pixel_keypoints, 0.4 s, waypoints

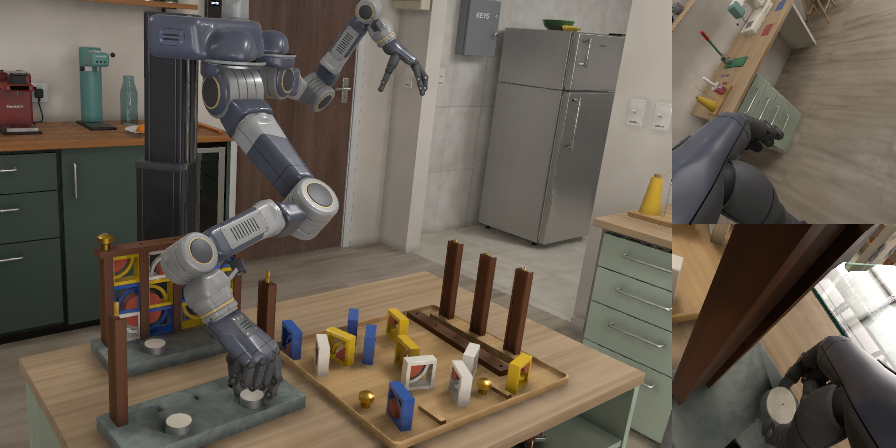R -131 267 1058, -7 96 28, 92 18 -36, 20, tips 15 22 124, 15 70 125, 6 44 63, -9 41 57, -21 38 54. L 188 -383 1904, -8 96 28, -99 -10 6, 96, tips 15 12 123, 21 -106 124, 4 -106 125, -13 -107 122, -28 -104 102. Base. Camera 604, 7 -96 -28

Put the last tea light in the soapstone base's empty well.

R419647500404744502430756499t500493500i500508500m500500502r500500500l500500500 L569234500544296500585301500t500500500 B500500500
